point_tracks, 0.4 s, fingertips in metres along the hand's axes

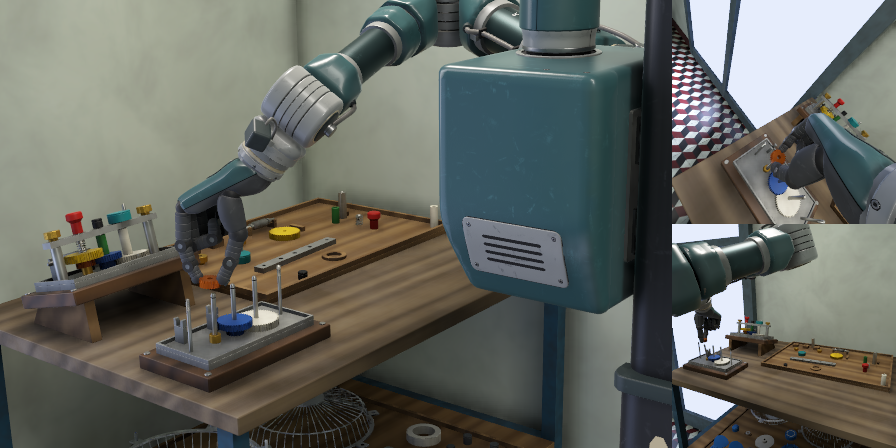R -147 56 1303, -2 99 15, -97 -6 24, 9, tips 17 30 124, 16 61 125, 7 45 63, -10 43 56, -22 42 51. Camera 518, -3 -96 -27
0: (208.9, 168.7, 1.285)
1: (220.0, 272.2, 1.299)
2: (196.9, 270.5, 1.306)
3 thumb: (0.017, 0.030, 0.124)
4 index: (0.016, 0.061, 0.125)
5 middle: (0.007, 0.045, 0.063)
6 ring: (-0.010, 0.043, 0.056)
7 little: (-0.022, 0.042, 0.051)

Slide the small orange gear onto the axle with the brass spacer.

0: (209.7, 174.9, 1.286)
1: (217.2, 278.0, 1.302)
2: (201.0, 276.8, 1.307)
3 thumb: (0.017, 0.040, 0.121)
4 index: (0.017, 0.052, 0.123)
6 ring: (-0.010, 0.044, 0.056)
7 little: (-0.021, 0.041, 0.051)
